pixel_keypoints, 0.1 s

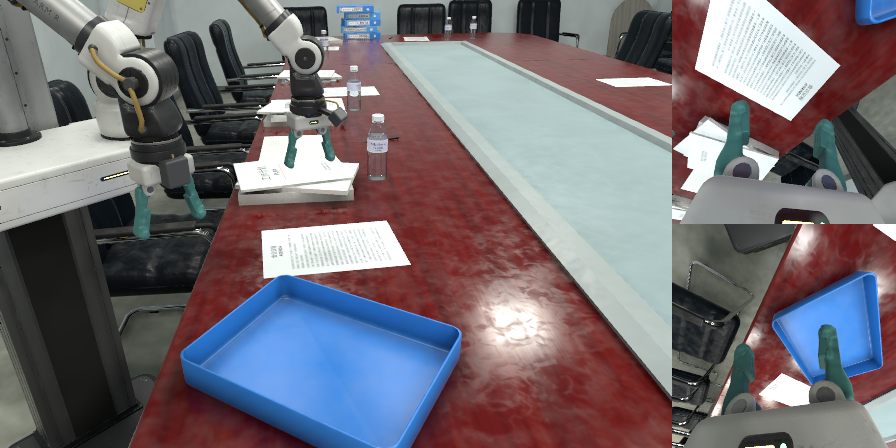R -231 -6 717, 2 90 44, 69 -33 65, 72. L -51 -129 1010, 1 90 44, -89 21 -41, 72. Camera 535, -2 -90 -44

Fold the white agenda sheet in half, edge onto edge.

R320367500 L481329519462422525505413512
